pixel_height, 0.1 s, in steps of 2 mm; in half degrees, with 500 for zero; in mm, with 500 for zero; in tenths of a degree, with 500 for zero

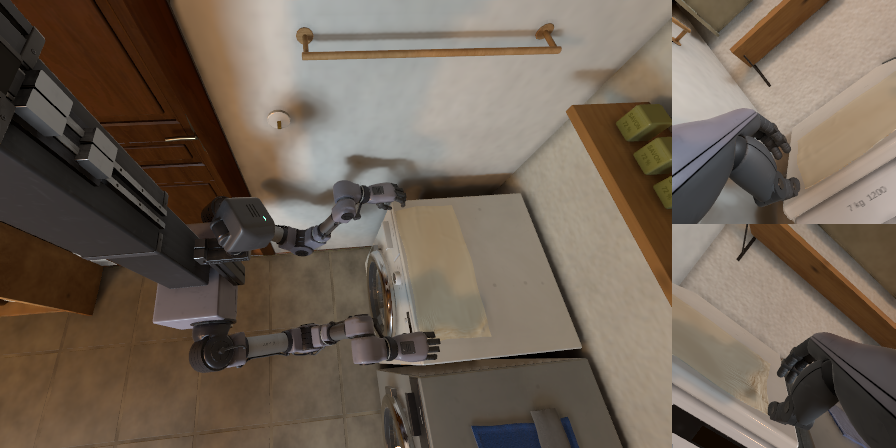R 319 994 61, 60 80 6, 80 -60 8, 35, tips 15 22 124, 23 72 125, 5 72 125, -13 73 122, -34 73 110. L 268 992 534, 60 80 6, -80 60 -8, 35, tips 15 -22 124, 23 -72 125, 5 -72 125, -13 -72 122, -33 -73 109. Base. Camera 1896, 4 91 42, 100 -4 0

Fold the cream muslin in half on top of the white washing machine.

R421339440502500487506t500498500i500501500m500501500r500501500l500502500 L394210440502500487505t500502500i500498500m500497500r500497500l500497500 B500500500
